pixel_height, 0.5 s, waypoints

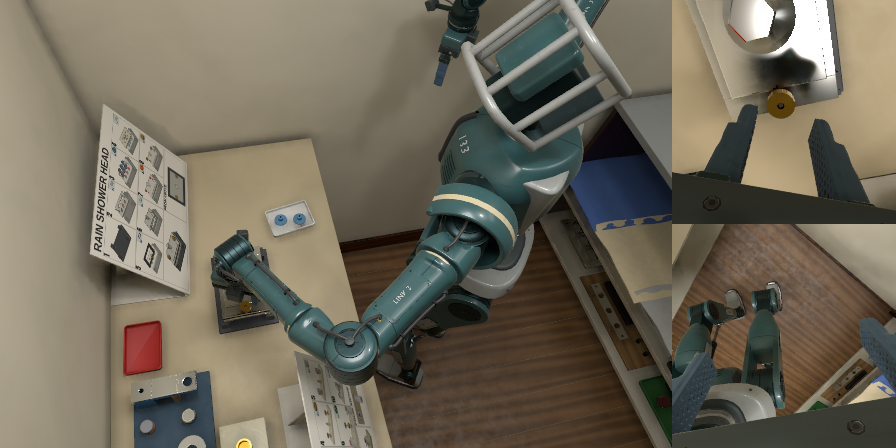R 332 848 987, 0 100 0, 46 0 89, 110. L -142 1067 447, 0 100 1, 97 0 -23, 41. Base. Camera 1195, 5 85 52, 100 -6 0

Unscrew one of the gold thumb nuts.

R446065347 L243299113500505501500 B500500500
